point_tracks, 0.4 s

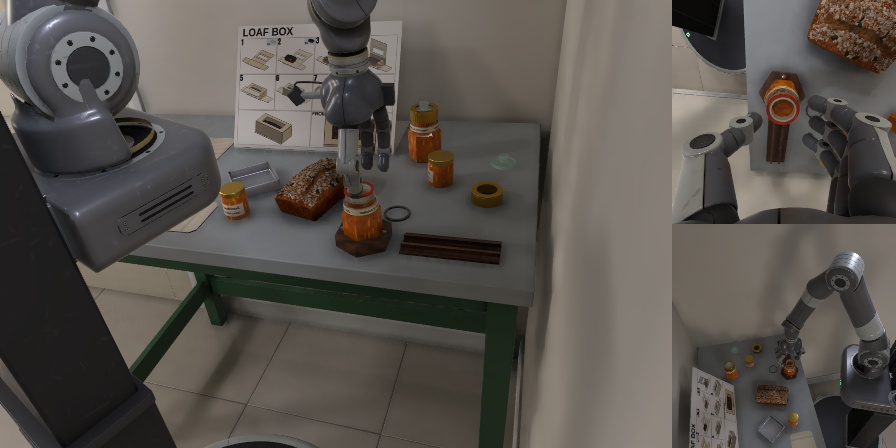R 41 -88 884, 12 81 58, 26 -59 76, 64, tips 0 -42 176, 30 39 178, 0 45 178, -30 39 177. Base. Camera 568, -11 -82 -56
0: (352.4, 103.3, 0.815)
1: (353.9, 183.7, 0.852)
2: (365.1, 158.0, 0.916)
3: (0.000, -0.042, 0.176)
4: (0.030, 0.039, 0.178)
5: (0.000, 0.045, 0.178)
6: (-0.030, 0.039, 0.177)
base: (0.000, 0.000, 0.000)

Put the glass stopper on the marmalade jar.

0: (390.7, 76.0, 0.836)
1: (394.3, 155.9, 0.871)
2: (394.8, 132.5, 0.940)
3: (0.000, -0.045, 0.176)
4: (0.030, 0.043, 0.178)
5: (0.000, 0.043, 0.178)
6: (-0.030, 0.043, 0.178)
